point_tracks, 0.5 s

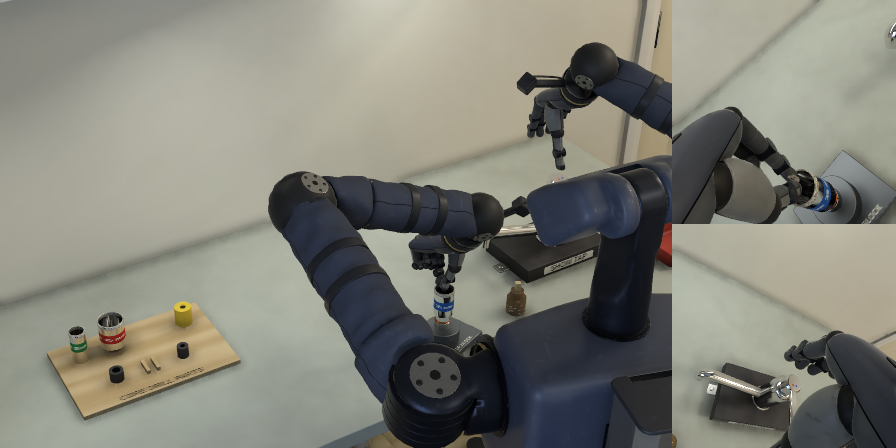R 361 -132 1913, 1 84 54, -23 -53 82, 96, tips 15 -12 123, 21 106 124, 4 106 125, -13 107 122, -28 104 102. L 178 95 1891, 0 83 56, 52 48 -71, 0, tips 16 -38 124, 16 -53 126, 6 -45 63, -10 -43 56, -22 -42 51. Camera 2101, -1 -84 -54
0: (553.0, 81.7, 1.848)
1: (559.4, 161.9, 1.865)
2: (533.6, 129.9, 1.960)
3: (0.015, -0.012, 0.123)
4: (0.021, 0.106, 0.124)
5: (0.004, 0.106, 0.125)
6: (-0.013, 0.107, 0.122)
7: (-0.028, 0.104, 0.102)
10: (444.2, 220.5, 1.823)
11: (443.7, 282.3, 1.884)
12: (436.8, 276.2, 1.898)
13: (0.016, -0.038, 0.124)
14: (0.016, -0.053, 0.126)
15: (0.006, -0.045, 0.063)
16: (-0.010, -0.043, 0.056)
17: (-0.022, -0.042, 0.051)

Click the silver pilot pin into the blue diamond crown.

0: (552.6, 81.8, 1.850)
1: (559.0, 161.9, 1.867)
2: (533.2, 130.0, 1.962)
10: (443.9, 224.7, 1.829)
11: (443.5, 286.6, 1.888)
12: (436.4, 280.4, 1.903)
13: (0.019, -0.059, 0.115)
14: (0.021, -0.030, 0.115)
15: (0.007, -0.045, 0.063)
16: (-0.010, -0.043, 0.055)
17: (-0.022, -0.041, 0.051)
